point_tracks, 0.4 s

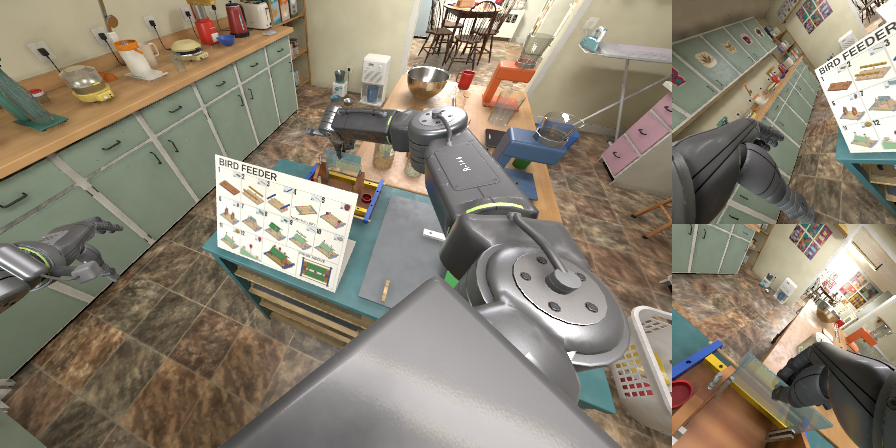R 15 -244 795, 0 58 81, 35 -76 55, 0, tips 13 35 105, 19 46 105, 6 45 106, -8 36 47, -18 35 43. L -416 51 420, -9 40 91, 33 88 -35, 81, tips 13 10 103, 18 -89 104, 3 -90 105, -11 -90 102, -24 -88 86. Base. Head -35 52. Camera 640, 0 -61 -79
0: (340.1, 122.3, 0.698)
1: (338.4, 156.0, 0.790)
2: (340.3, 152.6, 0.801)
3: (0.013, 0.035, 0.105)
4: (0.019, 0.046, 0.105)
5: (0.006, 0.045, 0.106)
6: (-0.008, 0.036, 0.047)
7: (-0.018, 0.035, 0.043)
10: (43.0, 225.4, 0.311)
11: (112.6, 276.2, 0.402)
12: (113.7, 226.8, 0.438)
13: (0.013, 0.010, 0.103)
14: (0.018, -0.089, 0.104)
15: (0.003, -0.090, 0.105)
16: (-0.011, -0.090, 0.102)
17: (-0.024, -0.088, 0.086)
base: (0.000, 0.000, 0.000)
head: (-0.611, 0.907)

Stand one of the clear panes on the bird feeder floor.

0: (341.2, 122.9, 0.699)
1: (339.4, 156.5, 0.791)
2: (341.3, 153.1, 0.802)
3: (0.014, 0.054, 0.097)
4: (0.018, 0.038, 0.102)
5: (0.005, 0.035, 0.101)
6: (-0.009, 0.035, 0.047)
7: (-0.017, 0.034, 0.044)
10: (43.1, 225.3, 0.311)
11: (112.7, 276.1, 0.403)
12: (113.8, 226.7, 0.438)
